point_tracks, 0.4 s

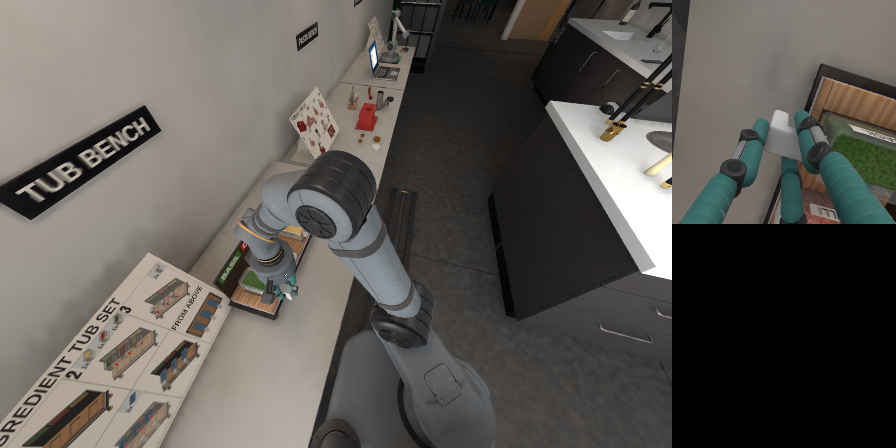R -147 201 680, 3 64 76, -73 54 -42, 32. Base. Camera 779, 0 -61 -79
0: (277.4, 270.1, 0.588)
1: (293.4, 283.6, 0.691)
2: (279.2, 295.0, 0.669)
base: (0.000, 0.000, 0.000)

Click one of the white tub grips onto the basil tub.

0: (277.8, 271.0, 0.592)
1: (295.7, 282.7, 0.698)
2: (277.4, 297.3, 0.670)
